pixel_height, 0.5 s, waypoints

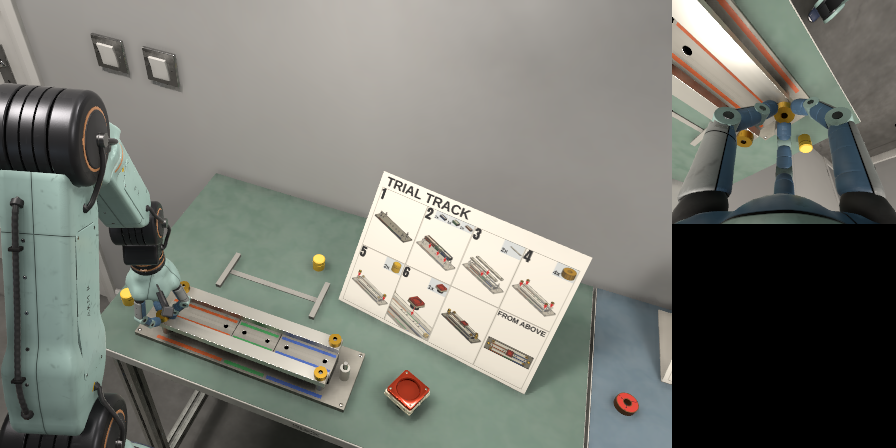R -283 937 654, 1 100 0, -100 1 1, 19, tips 0 -17 146, 16 8 147, -15 9 146. Base. Camera 1011, 4 71 70, 100 -6 0

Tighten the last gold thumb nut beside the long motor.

R162312074501617501485t500507497i490496496m508495496 B500500500
